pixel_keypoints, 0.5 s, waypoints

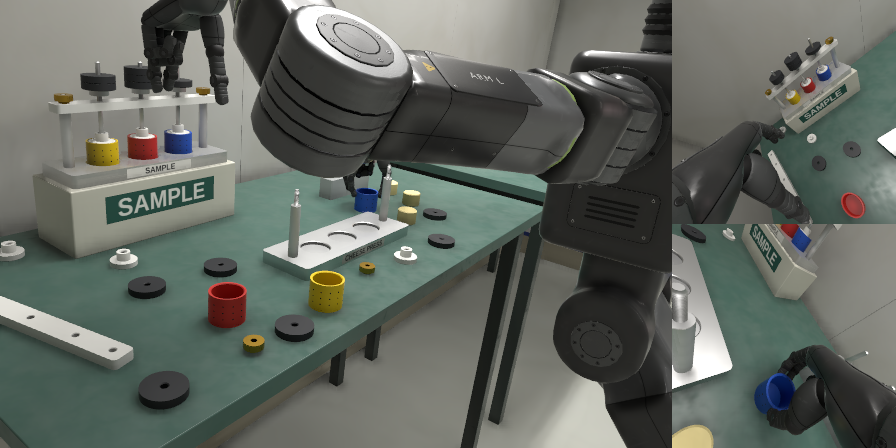R 72 -77 1313, -9 94 34, -100 -9 -2, 47, tips 15 13 124, 24 75 125, 6 75 125, -10 40 61, -21 40 55. L -188 -175 716, -9 93 35, 78 28 -55, 96, tips 15 12 123, 23 -106 124, 6 -106 125, -10 -40 66, -22 -39 60. Base. Camera 1272, 9 -93 -35

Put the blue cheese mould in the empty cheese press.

R536359490541436490519433491t500515498i499492499m500492498r500501496l500501496 L354149500385307500328288500t500500500i500500500m500500500r500500500l500501500 B500500501
